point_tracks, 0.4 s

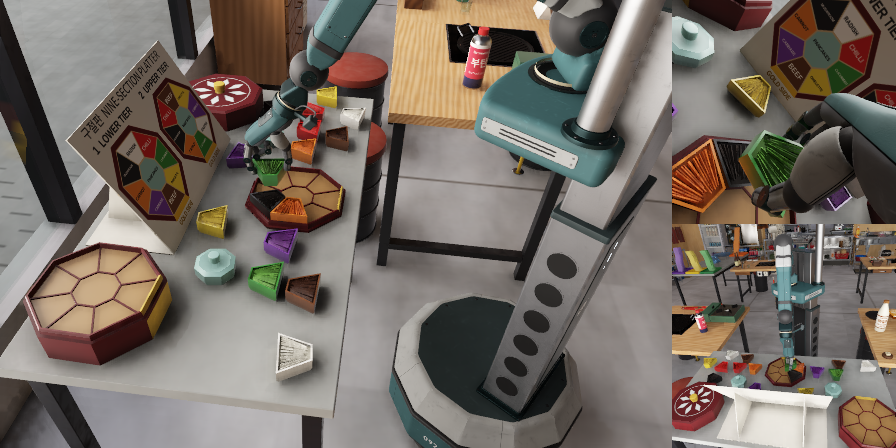R -143 -124 1154, 10 72 69, -99 11 2, 37, tips 16 11 125, 16 82 126, 6 45 63. Base. Camera 793, 3 -75 -67
0: (258.3, 119.1, 1.071)
1: (282.2, 164.6, 1.153)
2: (256.1, 167.6, 1.154)
3: (0.016, 0.011, 0.125)
4: (0.016, 0.082, 0.126)
5: (0.006, 0.045, 0.063)
base: (0.000, 0.000, 0.000)

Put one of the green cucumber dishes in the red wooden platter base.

0: (288.1, 112.0, 1.167)
1: (305.7, 155.9, 1.246)
2: (288.0, 156.5, 1.252)
3: (0.016, 0.024, 0.123)
4: (0.016, 0.069, 0.124)
